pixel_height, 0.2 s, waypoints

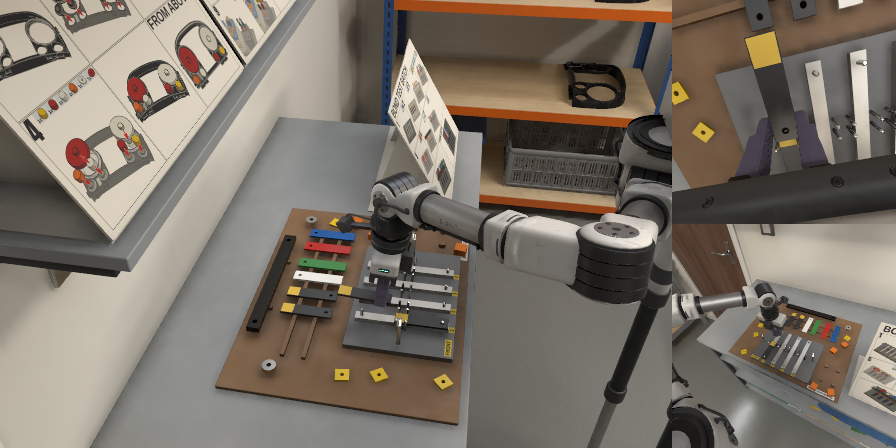R 68 832 885, -8 100 1, 20 0 98, 24. Base. Camera 915, -1 60 80, 100 2 0

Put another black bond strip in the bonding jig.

R407291080501500500491 B500500500
